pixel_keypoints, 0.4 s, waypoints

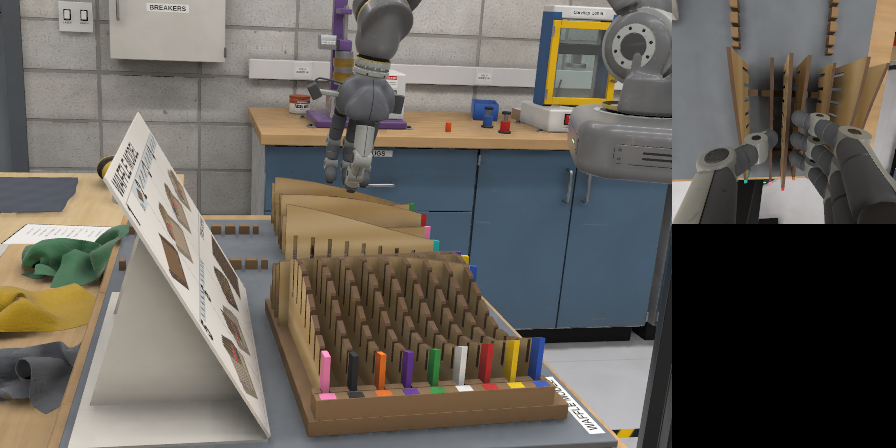R 25 -84 1369, -18 93 31, -15 -34 93, 15, tips 0 -20 175, 30 18 178, 0 18 178, -30 19 178. Base. Camera 428, 5 -96 -27

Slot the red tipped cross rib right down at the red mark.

R525329507513432509510424505t500500500i500501500m500500500r500500500
